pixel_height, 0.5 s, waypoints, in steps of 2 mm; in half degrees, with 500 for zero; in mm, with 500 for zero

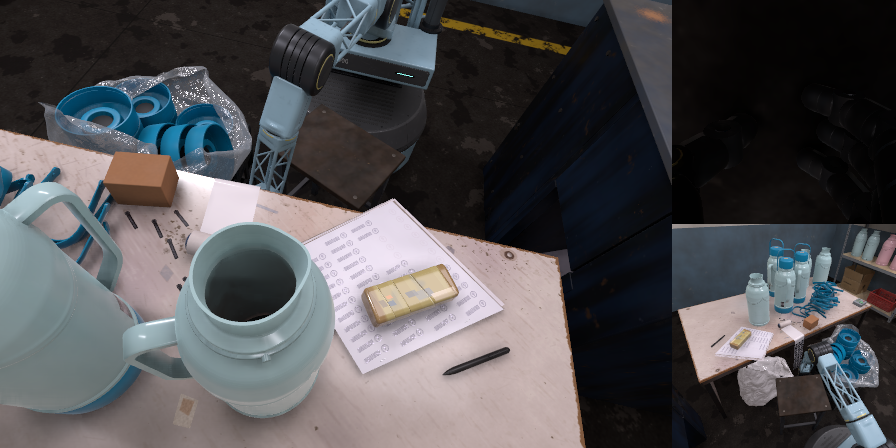R -114 1213 573, 0 100 -1, 12 1 99, 49, tips 0 -35 177, 30 22 178, 0 38 178, -30 23 178. Camera 1237, 10 85 51, 99 -12 0

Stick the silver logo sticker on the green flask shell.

R263255009500500500493t500507499i500491500m500501500r500493500
